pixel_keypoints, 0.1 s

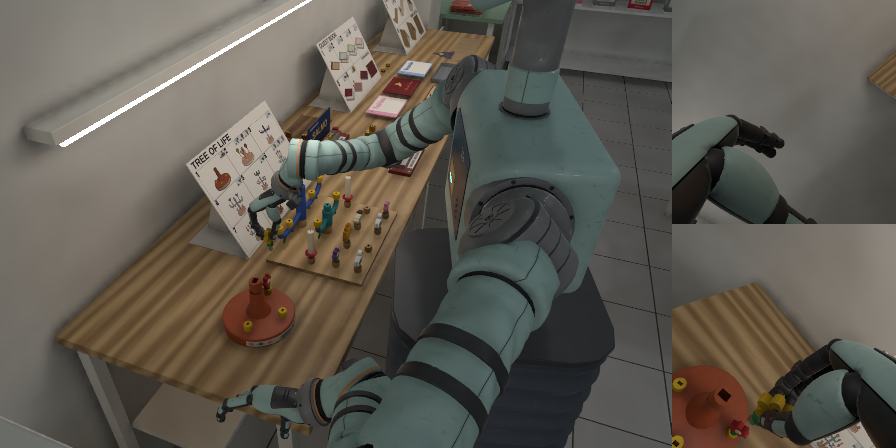R -146 22 1116, 6 84 53, -96 -9 26, 7, tips 13 29 104, 17 48 105, 3 48 106. L -123 302 797, -42 70 58, 90 40 17, 81, tips 13 10 103, 18 -89 104, 3 -90 105. Base. Camera 925, 0 -80 -60

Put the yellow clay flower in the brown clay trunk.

R411471472423545478414543475t501515495i500490496m501495497 L447732500449810500388777500 B500500500
